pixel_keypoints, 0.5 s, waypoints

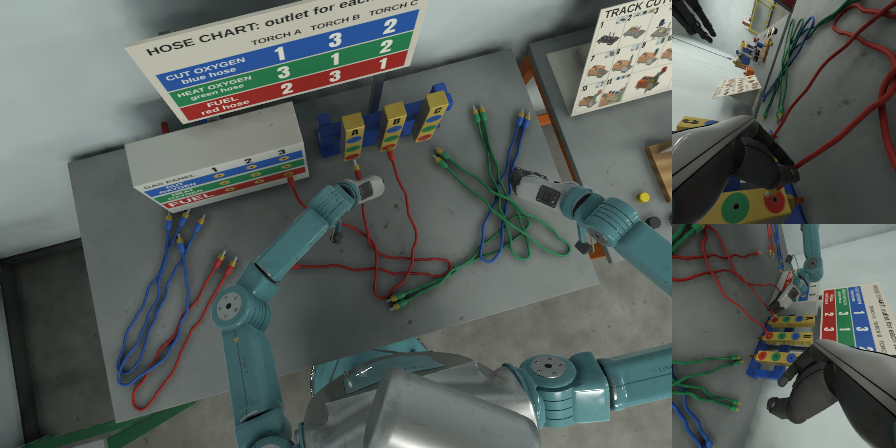R 406 -104 1061, 13 -47 87, -98 -21 4, 10, tips 15 29 124, 15 65 125, 7 44 74. L 64 -100 1231, -14 -25 96, -96 28 -6, 0, tips 15 -36 126, 17 -53 126, 6 -45 62. Base. Camera 1274, 0 -19 -98

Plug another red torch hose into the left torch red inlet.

R701462500694427500683423500t500500500i500500500m500500500 L535452500520440500530436500t501480493i503519493m500500501
